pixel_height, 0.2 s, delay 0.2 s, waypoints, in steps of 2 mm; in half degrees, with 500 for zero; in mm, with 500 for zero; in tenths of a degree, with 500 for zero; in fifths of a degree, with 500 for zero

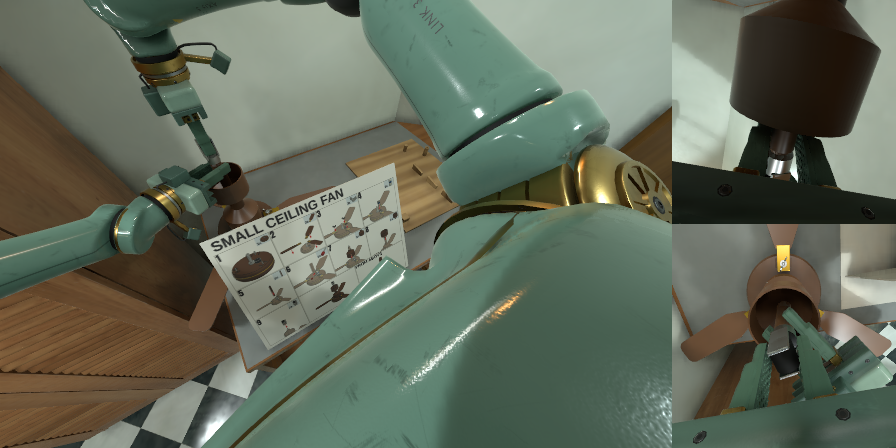R -263 274 393, 0 100 0, 57 0 -82, 25. L -262 333 395, 40 14 91, -91 0 41, 22. Base. Head -46 54. Camera 1395, 0 81 58, 100 0 0

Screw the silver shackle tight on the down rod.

R204143560500497500526 L219168528499499500478 B500500499 E503499
